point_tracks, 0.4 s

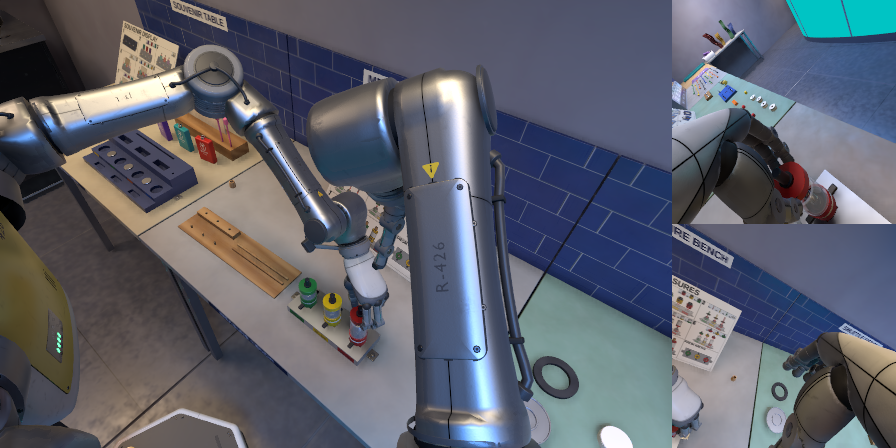R 105 20 527, -1 70 72, 87 -35 35, 104, tips 9 -10 133, 25 112 135, 7 113 135, -11 113 131. L 54 195 860, -1 70 71, -50 -62 61, 36, tips 14 -24 134, 26 -76 135, 7 -75 135, -11 -47 60. Base. Camera 892, 1 -70 -72
0: (430.0, 166.4, 0.441)
1: (375.2, 255.8, 0.506)
2: (449.2, 222.0, 0.549)
3: (0.009, -0.010, 0.133)
4: (0.025, 0.112, 0.135)
5: (0.007, 0.113, 0.135)
6: (-0.011, 0.113, 0.131)
10: (363.2, 279.5, 0.774)
11: (353.2, 303.1, 0.877)
12: (366.9, 322.4, 0.843)
13: (0.014, -0.024, 0.134)
14: (0.026, -0.076, 0.135)
15: (0.007, -0.075, 0.135)
16: (-0.011, -0.047, 0.060)
base: (0.000, 0.000, 0.000)

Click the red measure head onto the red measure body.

0: (430.2, 166.6, 0.441)
1: (375.3, 255.9, 0.506)
2: (449.3, 222.2, 0.549)
10: (356.2, 285.0, 0.771)
11: (354.3, 306.8, 0.874)
12: (364.4, 321.1, 0.850)
13: (0.014, -0.056, 0.124)
14: (0.024, -0.057, 0.130)
15: (0.006, -0.060, 0.130)
